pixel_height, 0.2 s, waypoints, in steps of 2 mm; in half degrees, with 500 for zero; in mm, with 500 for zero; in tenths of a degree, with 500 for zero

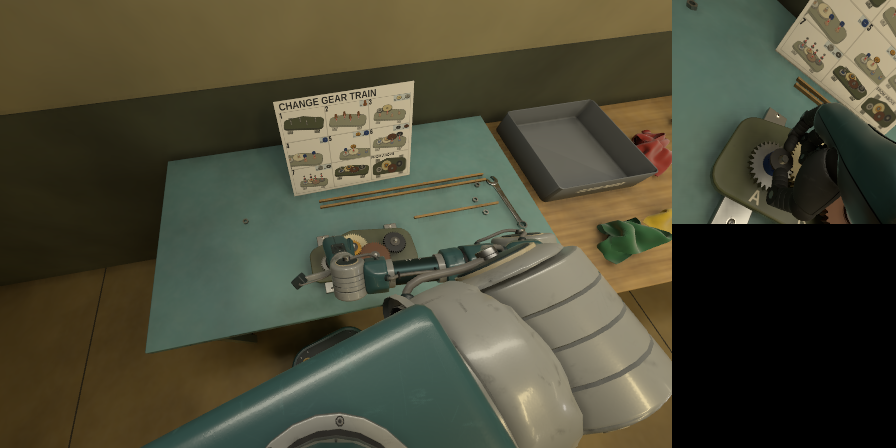R -13 703 235, -2 100 1, -19 -1 98, 12, tips 17 28 107, 17 64 108, 6 45 64, -10 42 57, -22 41 52. Base. Camera 1614, 0 90 45, 100 0 0

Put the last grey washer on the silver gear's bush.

R331261452503500502488t500503498i501496498m500500500r500500500l500500500 B500500500
